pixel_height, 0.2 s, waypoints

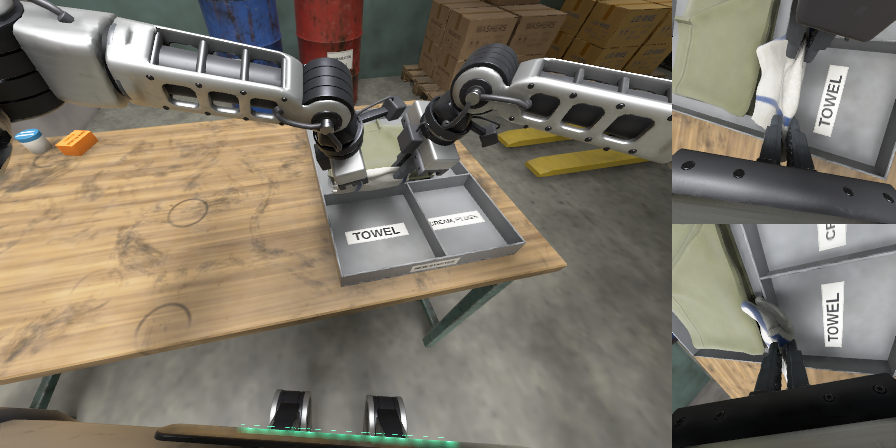R 124 322 391, -26 91 31, 18 36 -92, 8. L 36 322 374, 23 89 39, 18 36 -92, 8. Base. Head 3 52. Camera 464, 0 78 62, 100 0 0

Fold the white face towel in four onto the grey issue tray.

R400175134501500500498 L354181134502500501496 B500500500 E499500
